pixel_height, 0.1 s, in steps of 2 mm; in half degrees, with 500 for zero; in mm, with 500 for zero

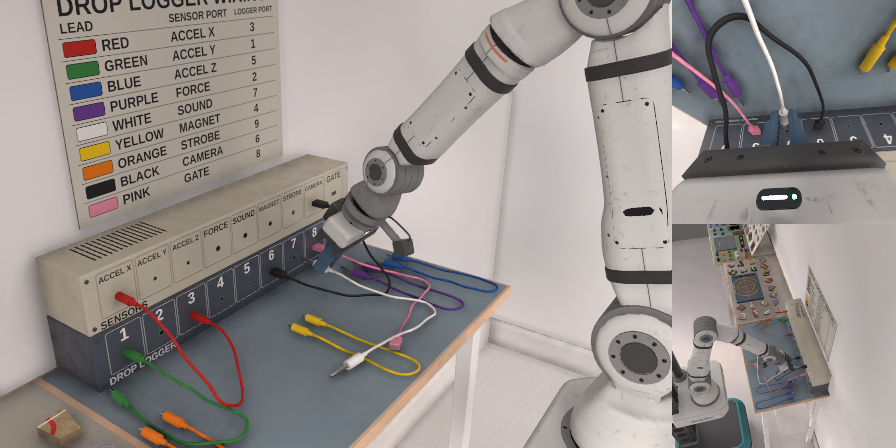R -18 474 956, -45 83 32, -58 0 -82, 12. Camera 1340, 0 39 92, 100 0 0

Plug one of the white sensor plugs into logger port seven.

R320262432500500500488
